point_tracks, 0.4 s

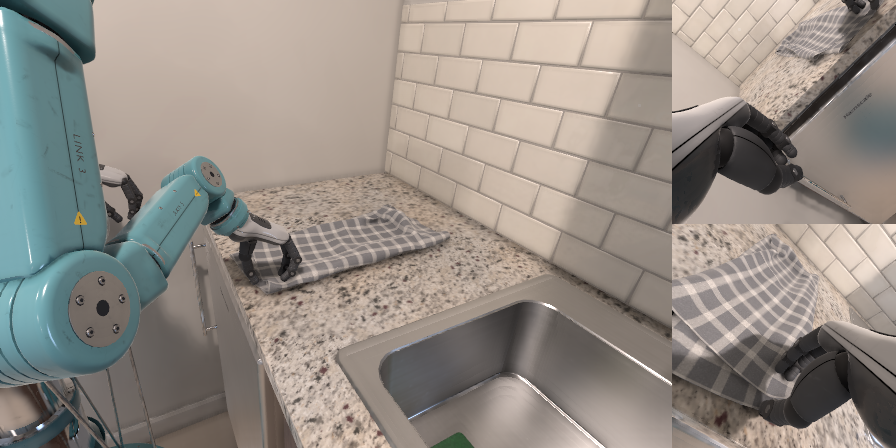R -124 94 668, -4 89 46, 92 -16 37, 37, tips 15 21 124, 21 73 125, 4 73 125. L -470 -20 801, 12 85 52, -90 31 -30, 10, tips 15 -34 124, 21 -59 125, 4 -60 125. Camera 1324, 5 -89 -46
0: (264.4, 215.4, 0.613)
1: (252.5, 276.9, 0.658)
2: (282.9, 270.5, 0.679)
3: (0.015, 0.021, 0.124)
4: (0.021, 0.073, 0.125)
5: (0.004, 0.073, 0.125)
10: (98.5, 163.3, 0.739)
11: (115.8, 215.9, 0.796)
12: (130.3, 211.9, 0.805)
13: (0.015, -0.034, 0.124)
14: (0.021, -0.059, 0.125)
15: (0.004, -0.060, 0.125)

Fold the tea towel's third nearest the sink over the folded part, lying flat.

0: (264.5, 216.4, 0.614)
1: (252.5, 277.7, 0.659)
2: (282.9, 271.2, 0.680)
3: (0.015, 0.021, 0.125)
10: (98.6, 163.2, 0.739)
11: (115.9, 215.8, 0.796)
12: (130.4, 211.8, 0.805)
